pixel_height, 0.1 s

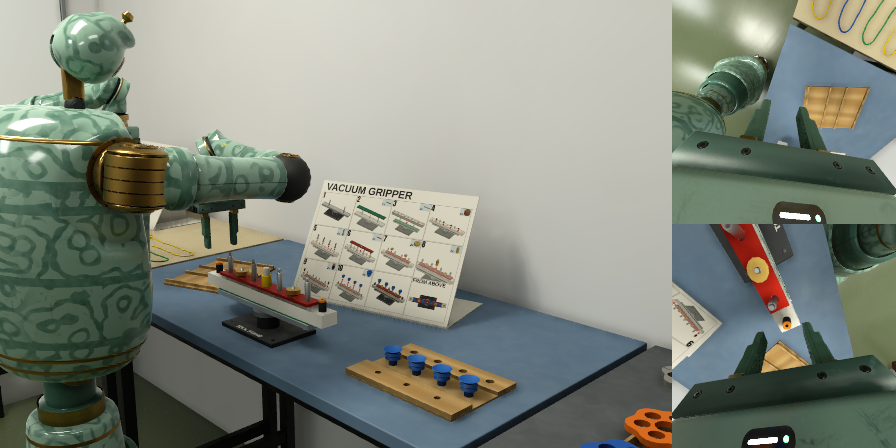R -266 421 1634, 1 100 0, -87 1 -49, 51. L -533 297 1784, 0 100 -1, 64 1 77, 37. Base. Camera 586, 0 23 97, 100 1 0

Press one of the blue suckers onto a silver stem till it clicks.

R230235183500501500500 L117176289500500500500 B500500500
